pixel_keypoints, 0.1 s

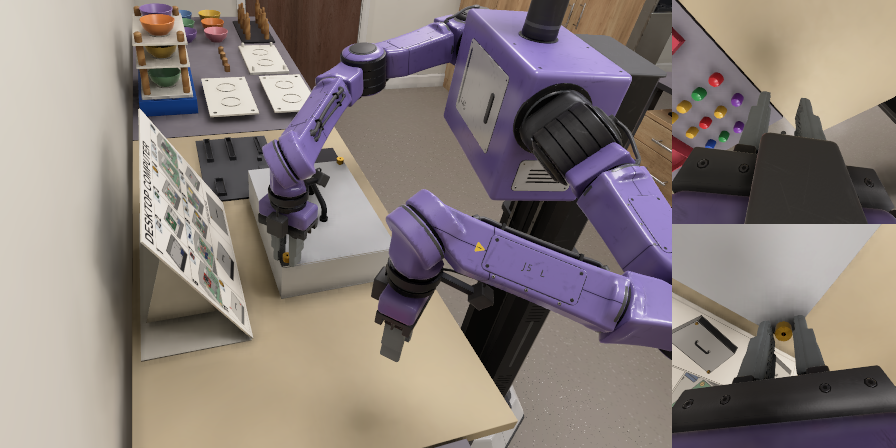R -92 58 934, -8 78 63, 89 34 -32, 24. L 87 168 712, -8 78 62, 48 -52 71, 30. Base. Camera 740, 8 -78 -62

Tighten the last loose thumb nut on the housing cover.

R452468500439545489463544511 L574585500 B500500500
